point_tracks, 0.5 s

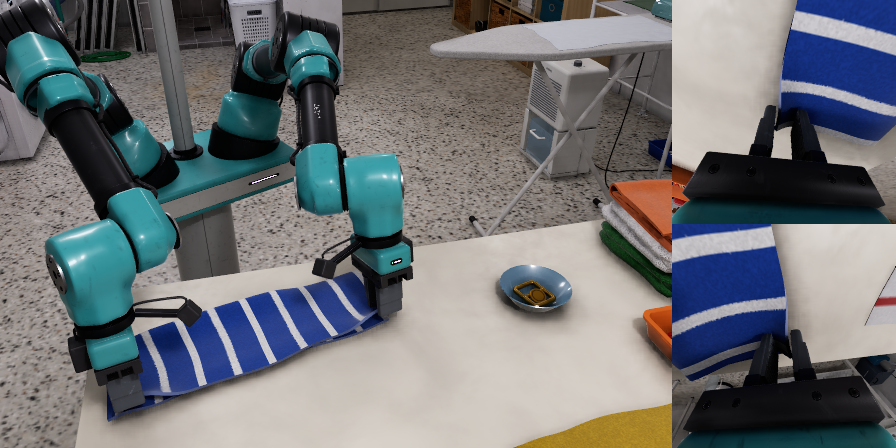R -271 217 792, 11 92 38, 42 31 -85, 19. L 73 117 934, 11 92 39, -43 -31 85, 22. Camera 1513, -2 -84 -54
0: (101.9, 311.1, 0.746)
1: (123.3, 383.2, 0.809)
2: (127.3, 399.8, 0.775)
10: (376.9, 227.9, 0.887)
11: (376.4, 294.0, 0.952)
12: (390.1, 305.7, 0.916)

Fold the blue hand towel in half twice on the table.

0: (102.3, 313.6, 0.739)
1: (123.4, 384.4, 0.806)
2: (128.4, 405.1, 0.764)
10: (379.8, 229.5, 0.879)
11: (377.5, 294.7, 0.948)
12: (394.8, 309.5, 0.903)
